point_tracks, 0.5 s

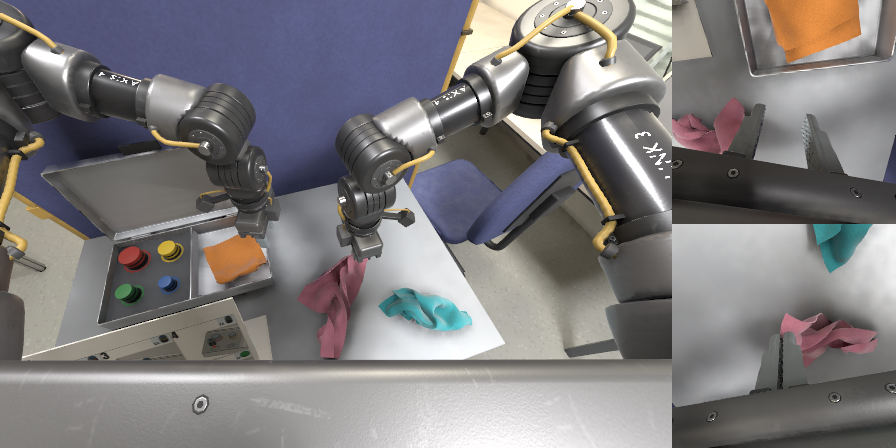R 48 67 577, 0 56 83, 29 79 -54, 2. L -159 23 584, -1 55 83, 5 -83 55, 40. Base. Head 0 56. Camera 669, 0 -56 -83
0: (360.4, 222.8, 0.478)
1: (354.6, 248.4, 0.583)
2: (357.9, 256.6, 0.571)
10: (251.8, 200.1, 0.484)
11: (268.3, 222.0, 0.601)
12: (263.0, 244.4, 0.568)
base: (0.000, 0.000, 0.000)
head: (-0.002, 0.981)

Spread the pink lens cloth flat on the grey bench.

0: (362.9, 195.7, 0.515)
1: (356.5, 224.6, 0.619)
2: (360.5, 230.9, 0.609)
10: (251.8, 200.1, 0.484)
11: (268.2, 222.0, 0.601)
12: (263.0, 244.4, 0.568)
